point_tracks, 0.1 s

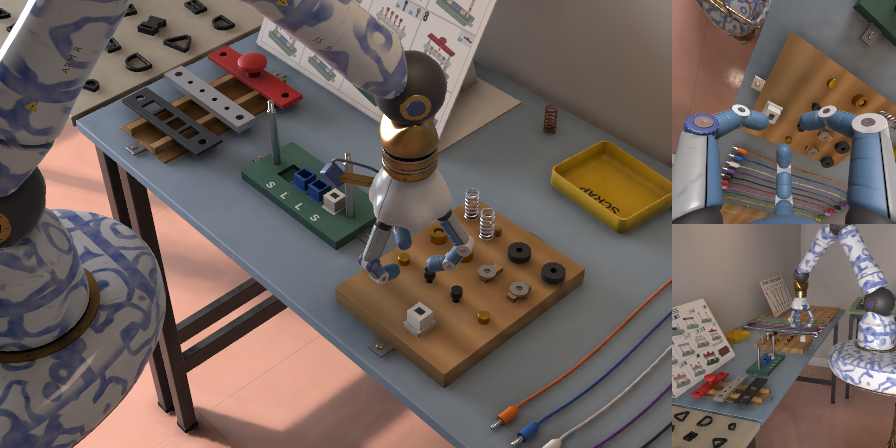R 86 46 1253, 5 73 68, 76 -47 45, 39, tips 0 -27 133, 24 14 133, -24 14 133. Base. Camera 988, -5 -74 -67
0: (408.9, 184.7, 1.171)
1: (390.5, 274.7, 1.240)
2: (427.1, 250.1, 1.266)
3: (0.000, -0.027, 0.133)
4: (0.024, 0.014, 0.133)
5: (-0.024, 0.014, 0.133)
base: (0.000, 0.000, 0.000)

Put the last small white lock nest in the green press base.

0: (419.9, 210.1, 1.167)
1: (401.2, 299.4, 1.235)
2: (437.9, 274.3, 1.262)
4: (0.024, 0.014, 0.132)
5: (-0.024, 0.014, 0.132)
